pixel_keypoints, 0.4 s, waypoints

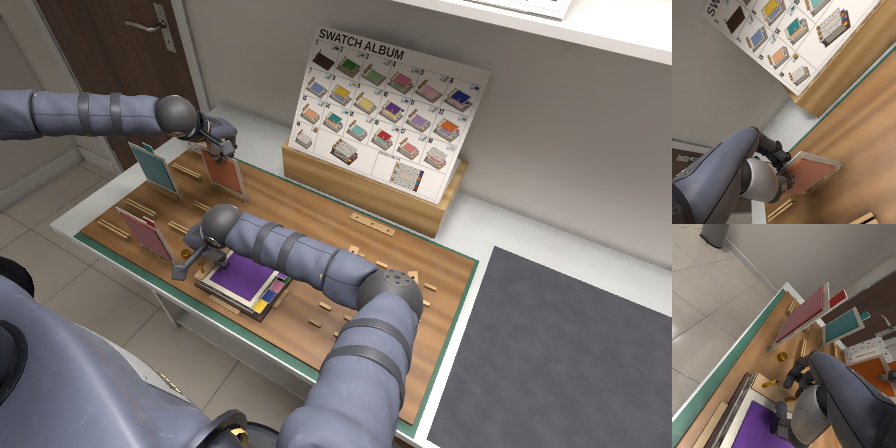R -273 81 838, 8 57 82, -83 -41 37, 11, tips 17 28 107, 18 63 108, 7 45 64, -10 42 56, -22 41 51. L -275 -160 912, -23 52 83, -49 67 -56, 1, tips 15 -38 124, 24 -54 125, 7 -54 125, -10 -40 64, -21 -39 57. Base. Camera 748, 3 -65 -76

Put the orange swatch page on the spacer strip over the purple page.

R356508500383558498372547501t500496499i499507499m500498507r500499506l501498505 L385346499384403502388398497t502483494i497510496m499509495r500500495l501499497 B500500500
